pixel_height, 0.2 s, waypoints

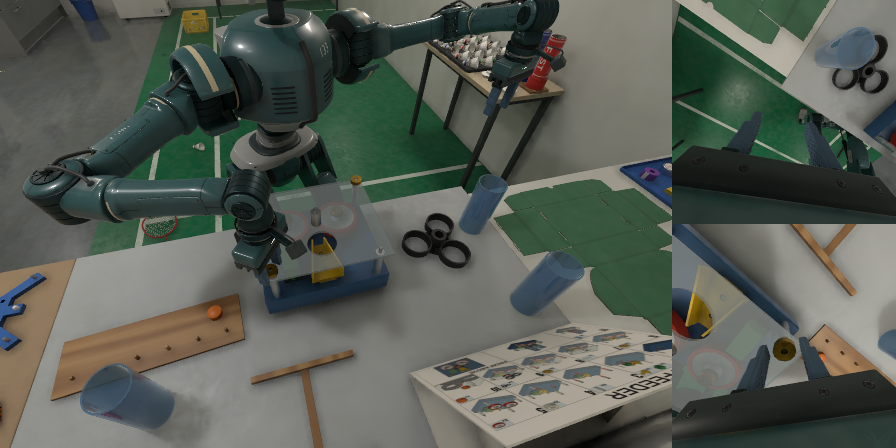R -128 526 331, 0 100 0, -35 0 -94, 42. L 433 401 763, 0 100 0, -81 0 -58, 60. Base. Camera 693, 1 76 65, 100 -1 0

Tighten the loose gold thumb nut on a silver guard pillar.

R269268167500498500500 L496106292 B500500500
